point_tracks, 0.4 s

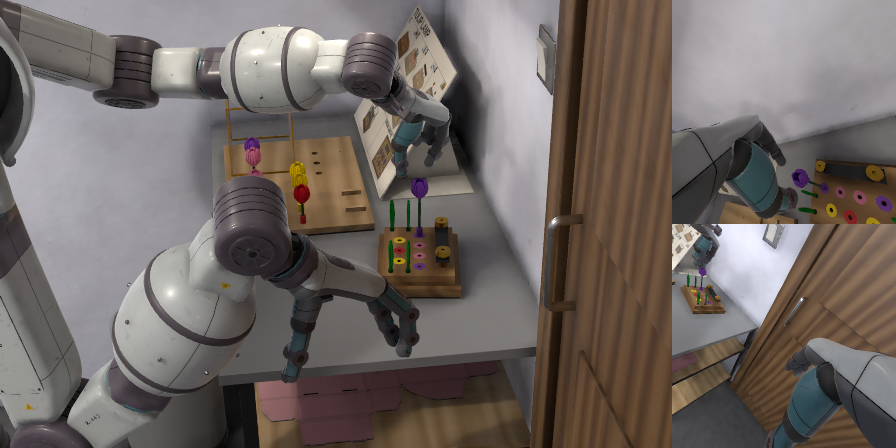R 11 158 1370, 3 87 49, 90 -23 36, 119, tips 21 -13 152, 30 130 154, 6 130 155. L 143 -109 1976, -8 77 63, -81 33 -49, 25, tips 21 -26 153, 22 -87 154, 9 -56 82. Base. Camera 1068, -3 -87 -49
0: (341.4, 268.9, 1.311)
1: (292.2, 368.2, 1.346)
2: (394.7, 336.9, 1.395)
3: (0.021, -0.013, 0.152)
4: (0.030, 0.130, 0.154)
5: (0.006, 0.130, 0.155)
10: (424.6, 104.4, 1.900)
11: (406.1, 165.2, 1.965)
12: (425.7, 157.7, 1.987)
13: (0.021, -0.026, 0.153)
14: (0.022, -0.087, 0.154)
15: (0.009, -0.056, 0.082)
base: (0.000, 0.000, 0.000)

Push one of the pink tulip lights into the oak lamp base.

0: (341.2, 268.7, 1.312)
1: (292.0, 368.1, 1.346)
2: (394.5, 336.8, 1.395)
10: (382.6, 83.0, 1.906)
11: (364.3, 144.8, 1.969)
12: (386.5, 136.7, 1.994)
13: (0.022, -0.023, 0.153)
14: (0.021, -0.092, 0.154)
15: (0.009, -0.055, 0.092)
